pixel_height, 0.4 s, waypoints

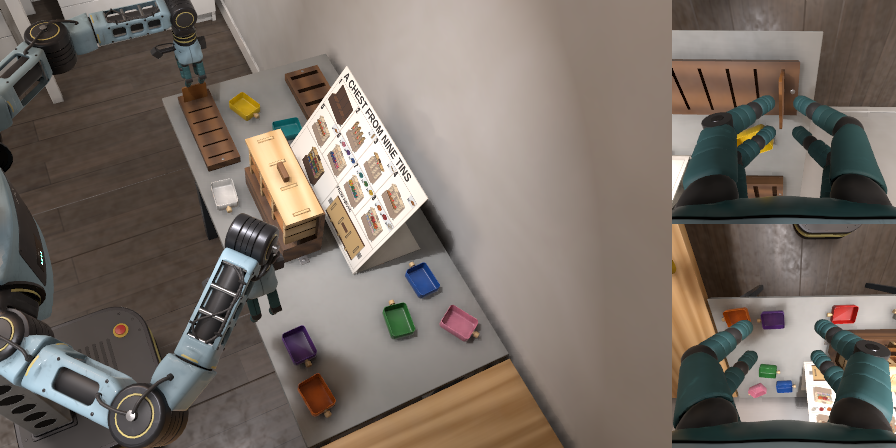R -64 1062 462, 0 100 0, -42 0 91, 60, tips 19 -38 131, 19 38 131, -19 38 131, -19 -38 131. L -290 1240 1177, 1 100 0, -42 0 91, 17, tips 19 17 131, 19 -17 131, -19 -17 131, -19 17 131. Base. Camera 1352, 7 86 51, 100 -8 0

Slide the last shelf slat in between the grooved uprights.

R255295290500500500501t500500500i500500500m500500500r500500500 L193081093500500500501i500500500r500499500 B500500500
